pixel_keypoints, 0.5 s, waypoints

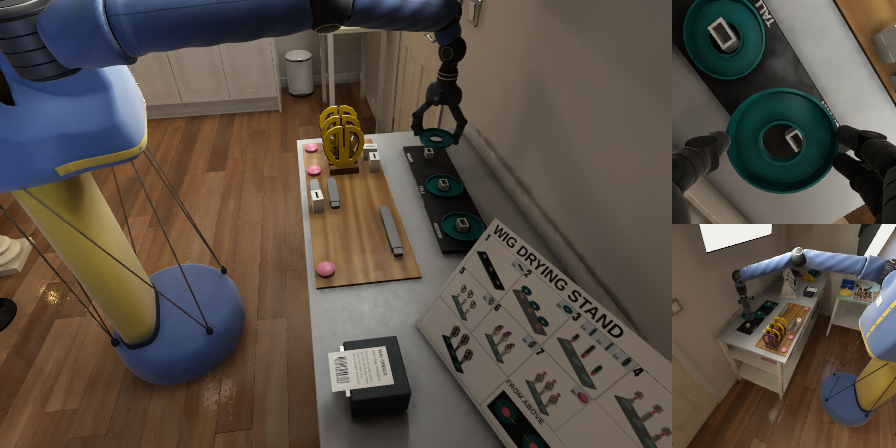R 334 -300 1243, 1 74 67, -83 -37 42, 106, tips 0 -67 177, 15 61 178, -15 62 178. Base. Camera 1556, -2 -74 -68

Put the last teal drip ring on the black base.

R599323548609379547579367542t500515500i500488500m500488500 B500500500
